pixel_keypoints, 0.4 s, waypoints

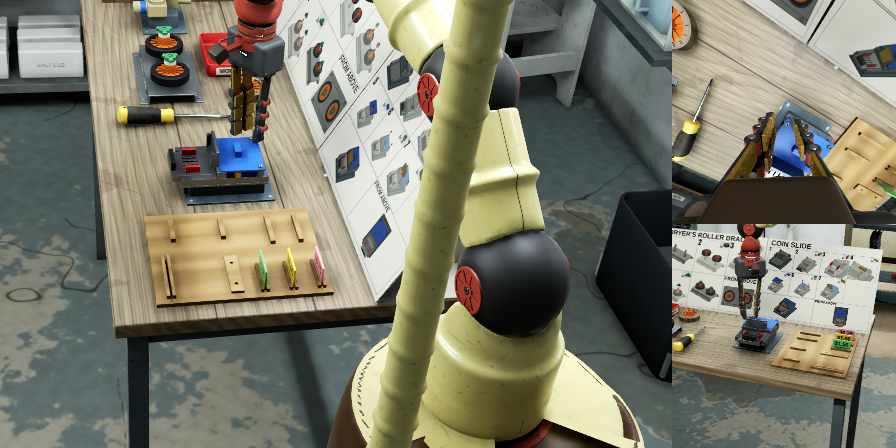R -148 -168 1930, -10 80 60, 72 47 -51, 28. Base. Camera 1113, 10 -80 -60

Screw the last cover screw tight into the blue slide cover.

R418262500401352492428354508
